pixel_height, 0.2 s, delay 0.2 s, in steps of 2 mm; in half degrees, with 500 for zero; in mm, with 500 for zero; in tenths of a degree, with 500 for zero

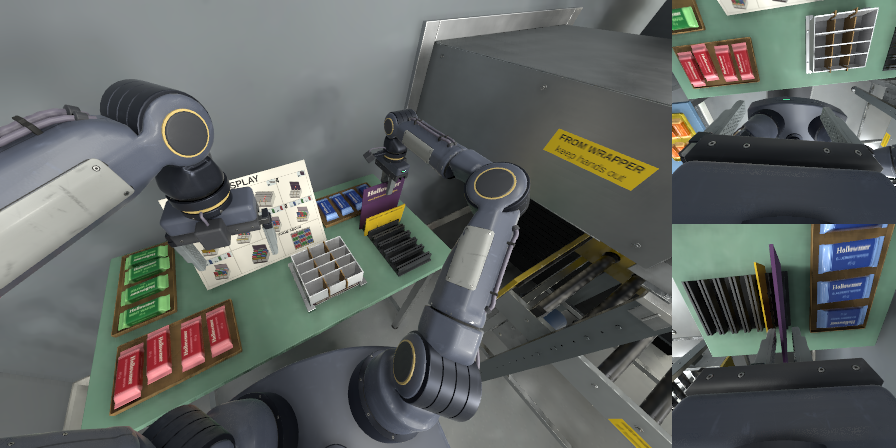R 174 500 601, 0 100 0, -45 0 89, 22. L -168 323 214, 0 100 0, 96 0 27, 110. Base. Camera 1534, 0 75 66, 100 0 0

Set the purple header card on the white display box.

R385188517500500500478 L237253606 B500500500
